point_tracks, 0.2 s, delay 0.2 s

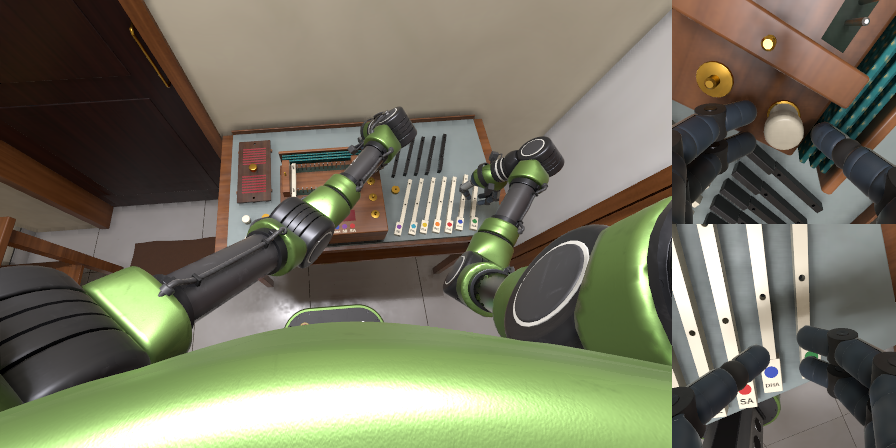R 424 -81 905, 9 38 92, 96 19 -18, 18, tips 0 -18 145, 12 17 146, -12 17 147. L 104 -197 917, 0 36 93, -50 -81 31, 36, tips 0 27 145, 12 -26 147, -12 -26 147. Base. Camera 917, 0 -36 -93
0: (489.5, 175.7, 0.795)
1: (467.7, 195.4, 0.908)
2: (480.9, 197.6, 0.902)
3: (0.000, -0.018, 0.145)
4: (0.012, 0.017, 0.146)
5: (-0.012, 0.017, 0.147)
10: (373.4, 134.6, 0.805)
11: (364.0, 152.7, 0.926)
12: (373.6, 166.1, 0.908)
13: (0.000, 0.027, 0.145)
14: (0.012, -0.026, 0.147)
15: (-0.012, -0.026, 0.147)
base: (0.000, 0.000, 0.000)

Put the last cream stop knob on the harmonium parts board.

0: (489.4, 175.7, 0.795)
1: (467.6, 195.4, 0.908)
2: (480.7, 197.6, 0.902)
10: (373.4, 134.6, 0.805)
11: (365.9, 155.4, 0.922)
12: (371.6, 163.4, 0.912)
13: (0.000, 0.016, 0.145)
14: (0.012, -0.013, 0.147)
15: (-0.012, -0.013, 0.147)
